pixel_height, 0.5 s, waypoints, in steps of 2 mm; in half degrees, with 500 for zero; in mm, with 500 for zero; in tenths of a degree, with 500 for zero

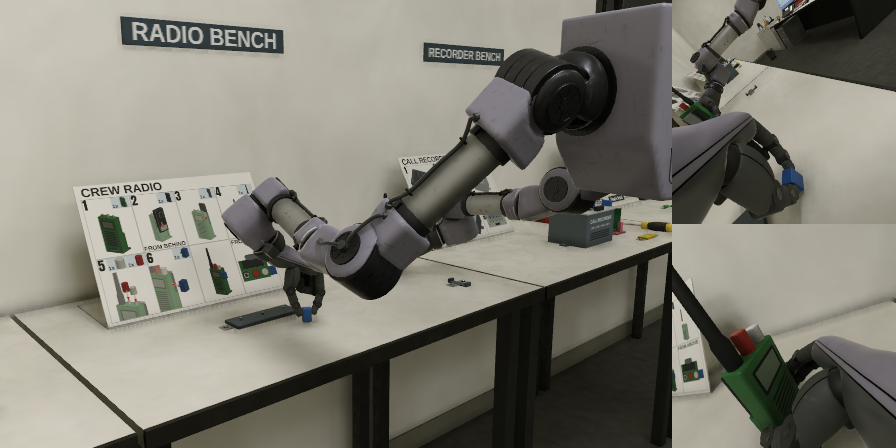R 106 386 1523, -70 50 -51, -59 -1 81, 54, tips 15 13 124, 24 82 126, 5 82 125, -12 43 55, -28 40 51. L -62 400 1195, 5 100 2, -86 5 -50, 4, tips 14 -33 124, 22 -60 125, 5 -45 63, -12 -42 56, -28 -40 51. Base. Camera 1229, 0 19 98, 100 1 0

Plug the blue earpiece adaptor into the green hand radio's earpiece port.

R379260421500500500485t503534492i502484499m498482496r500500500l500500500 L305310413500500500496t502493498i499506497m500500500r500499500l500500500 B500500500
